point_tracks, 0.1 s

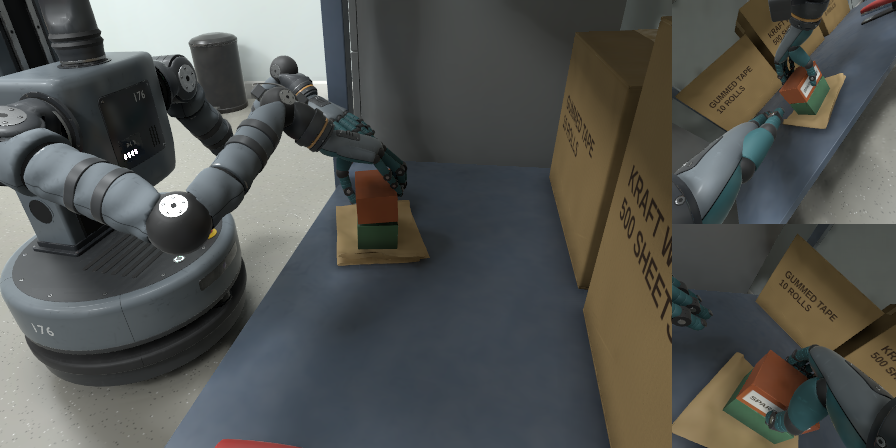R 68 -59 811, 30 82 49, 96 -26 -14, 66, tips 15 8 124, 21 90 126, 4 88 125, -13 88 121, -28 91 109. L -6 -149 998, 23 90 37, -72 -10 69, 30, tips 55 -104 74, 27 -144 97, 4 -154 102, -18 -145 97, -40 -122 85. Camera 681, -7 -86 -51
0: (354.6, 127.9, 0.752)
1: (350.0, 196.3, 0.817)
2: (396.3, 183.4, 0.805)
3: (0.015, 0.008, 0.124)
4: (0.021, 0.090, 0.126)
5: (0.004, 0.088, 0.125)
6: (-0.013, 0.088, 0.121)
7: (-0.028, 0.091, 0.109)
10: (319.3, 101.0, 0.953)
11: (324.3, 155.5, 1.015)
12: (340.5, 155.5, 0.981)
13: (0.055, -0.104, 0.074)
14: (0.027, -0.144, 0.097)
15: (0.004, -0.154, 0.102)
16: (-0.018, -0.145, 0.097)
17: (-0.040, -0.122, 0.085)

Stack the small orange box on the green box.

0: (354.5, 127.7, 0.753)
1: (353.7, 195.0, 0.816)
2: (392.4, 184.2, 0.806)
3: (0.014, 0.015, 0.124)
4: (0.021, 0.088, 0.126)
5: (0.004, 0.086, 0.125)
6: (-0.012, 0.087, 0.121)
10: (319.2, 100.9, 0.953)
11: (324.2, 155.5, 1.015)
12: (340.5, 155.4, 0.980)
13: (0.056, -0.104, 0.074)
17: (-0.040, -0.123, 0.085)
